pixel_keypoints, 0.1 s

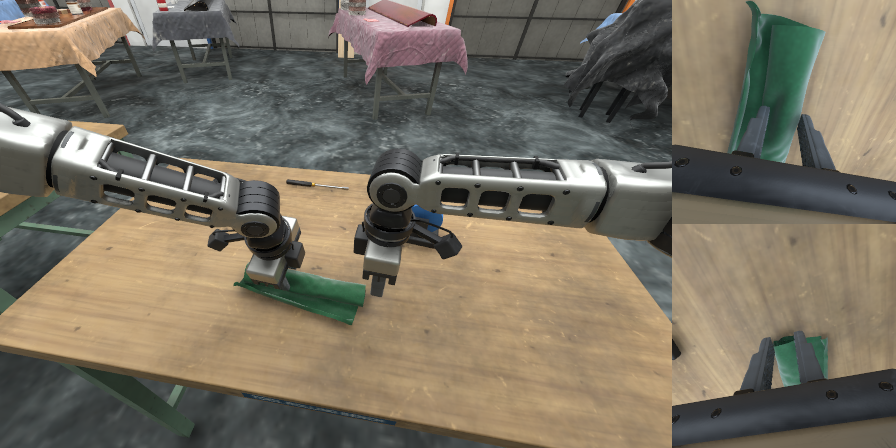R 73 100 489, 0 73 68, -25 66 -71, 24. L -94 98 550, 6 56 83, 24 -81 53, 34. Base. Camera 1323, 0 -73 -68

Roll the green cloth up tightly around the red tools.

R550511500 L436525495455555496446592496 B500500500
